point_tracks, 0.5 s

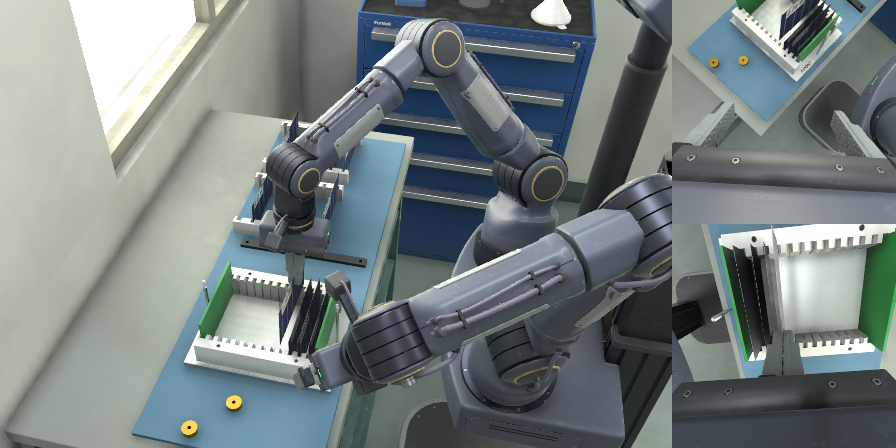R -71 91 1234, -3 78 62, -97 -16 16, 0. L 7 189 951, -23 29 93, 90 -29 31, 110. Base. Camera 1058, 0 -73 -68
0: (293.7, 221.3, 1.159)
1: (300.0, 276.1, 1.232)
2: (288.9, 274.1, 1.236)
10: (363.9, 352.8, 0.839)
11: (382.6, 346.8, 0.971)
12: (295.5, 380.8, 0.930)
base: (0.000, 0.000, 0.000)

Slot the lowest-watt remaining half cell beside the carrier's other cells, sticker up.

0: (294.3, 227.9, 1.172)
1: (300.4, 281.7, 1.245)
2: (289.5, 279.8, 1.248)
10: (363.9, 352.6, 0.840)
11: (382.6, 346.7, 0.971)
12: (295.5, 380.7, 0.931)
